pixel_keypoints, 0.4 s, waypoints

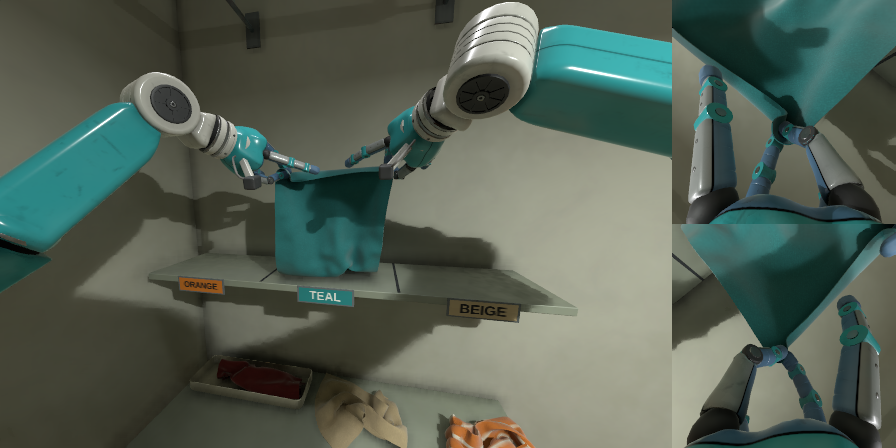R 98 -112 417, -21 17 96, -7 -98 16, 0, tips 0 -4 121, 75 0 122, 0 4 121, -75 0 122. L -106 -105 458, 54 19 82, -17 98 -12, 0, tips 0 2 123, 83 0 119, 0 -5 127, -75 0 122. Base. Head 0 8. Camera 1333, 0 -99 -14

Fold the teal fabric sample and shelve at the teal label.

R591355491552420492551404493t500524480i500500500m500468469r500500500 L392382496446431495448417495t500470474i502500499m500546455r500500500 B500500500 E500501
